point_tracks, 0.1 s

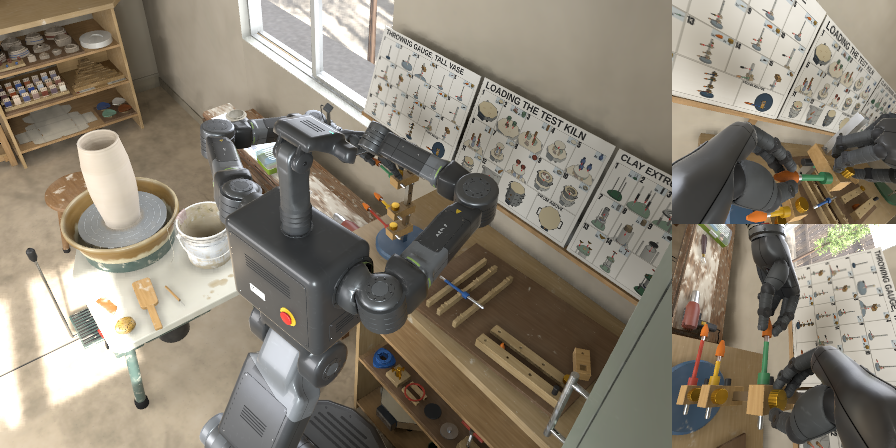R 176 -146 1656, 45 66 60, 1 -67 74, 19, tips 15 31 124, 25 65 125, 6 65 124, -10 43 56, -22 42 50. L 117 -190 1747, 49 79 -37, -86 35 -38, 8, tips 15 -36 125, 24 -57 125, 6 -59 126, -10 -43 56, -22 -42 51. Base. Camera 1315, 0 -74 -67
0: (380.2, 139.1, 1.584)
1: (397.9, 175.2, 1.641)
2: (397.0, 166.9, 1.670)
3: (0.015, 0.031, 0.124)
4: (0.025, 0.065, 0.125)
5: (0.006, 0.065, 0.124)
6: (-0.010, 0.043, 0.056)
7: (-0.022, 0.042, 0.050)
10: (354.3, 129.4, 1.791)
11: (370.5, 160.5, 1.742)
12: (378.2, 157.7, 1.752)
13: (0.015, -0.036, 0.125)
14: (0.024, -0.057, 0.125)
15: (0.006, -0.059, 0.126)
16: (-0.010, -0.043, 0.056)
17: (-0.022, -0.042, 0.051)
base: (0.000, 0.000, 0.000)

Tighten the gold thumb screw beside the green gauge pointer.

0: (380.2, 139.1, 1.584)
1: (397.9, 173.6, 1.647)
2: (397.2, 168.6, 1.664)
3: (0.017, 0.041, 0.122)
4: (0.023, 0.058, 0.124)
5: (0.006, 0.063, 0.124)
6: (-0.010, 0.044, 0.055)
10: (354.3, 129.4, 1.791)
11: (371.6, 160.1, 1.743)
12: (377.2, 158.1, 1.751)
13: (0.015, -0.045, 0.122)
14: (0.022, -0.055, 0.124)
15: (0.006, -0.053, 0.123)
